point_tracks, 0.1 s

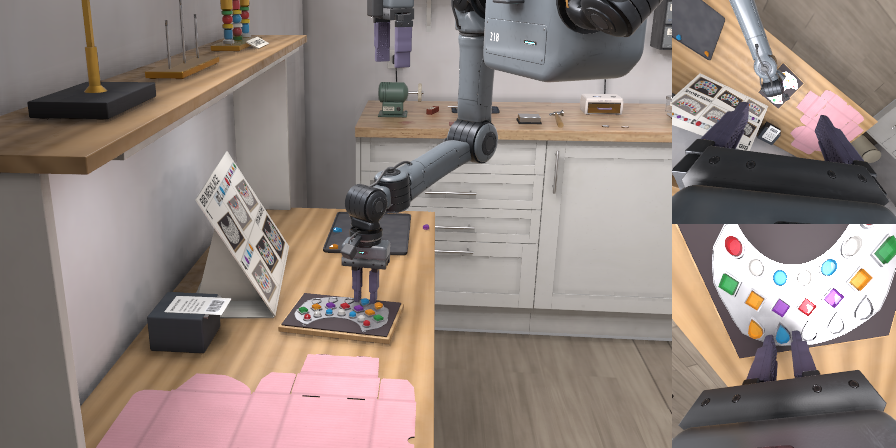R 64 154 1628, 1 95 32, -97 -8 24, 24. L 107 -317 1447, 1 95 32, 30 31 -90, 94. Base. Camera 709, -1 -95 -32
0: (365.0, 242.1, 1.590)
1: (374.7, 295.5, 1.623)
2: (354.8, 293.5, 1.634)
10: (391.9, -8.6, 1.408)
11: (402.3, 60.3, 1.396)
12: (380.5, 53.9, 1.499)
base: (0.000, 0.000, 0.000)

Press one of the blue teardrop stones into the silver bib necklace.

0: (365.1, 242.4, 1.590)
1: (376.5, 296.0, 1.622)
2: (353.1, 293.6, 1.635)
